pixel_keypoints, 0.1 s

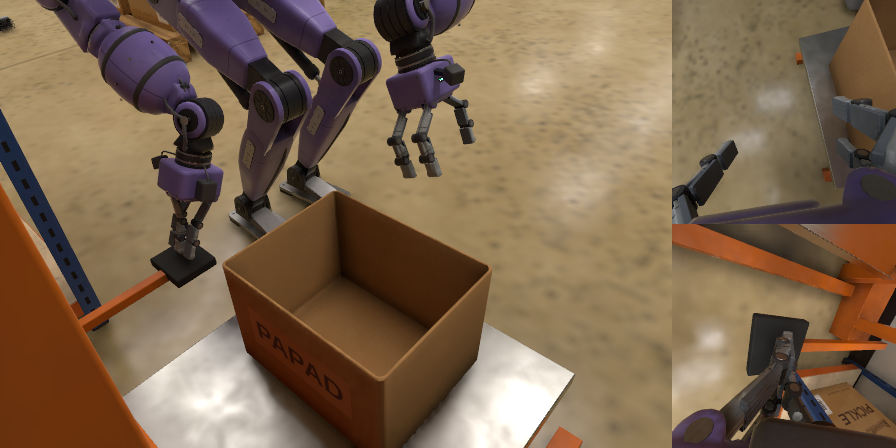R -298 40 989, -23 91 34, -66 11 -75, 0. L 191 -111 883, 36 87 32, -69 48 -54, 128. Camera 873, -7 -78 -62

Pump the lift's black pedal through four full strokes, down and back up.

R354442500350528500341530500 L588303500
